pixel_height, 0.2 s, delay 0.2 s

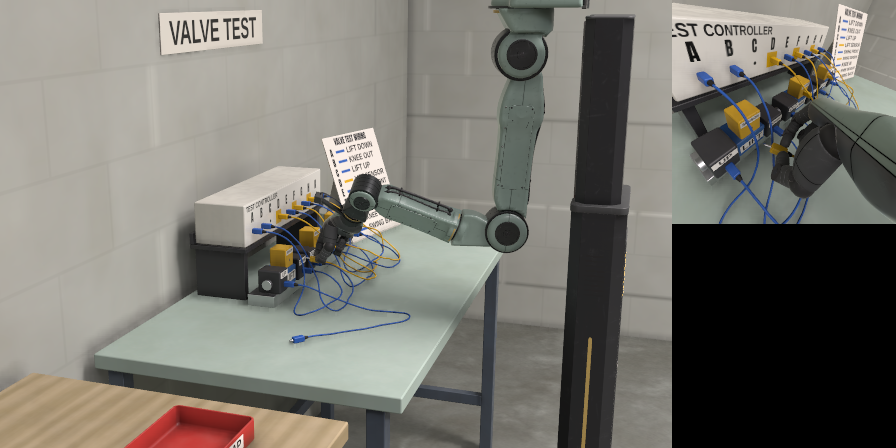R -49 649 2188, -41 91 -4, -3 3 100, 1, tips 24 41 128, 27 68 131, 8 54 76, -14 52 67. Base. Camera 748, 0 24 97, 100 1 0

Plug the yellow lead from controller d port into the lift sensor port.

R310263094504543501499t502517491i501484489m500499501r500499501 B500500500
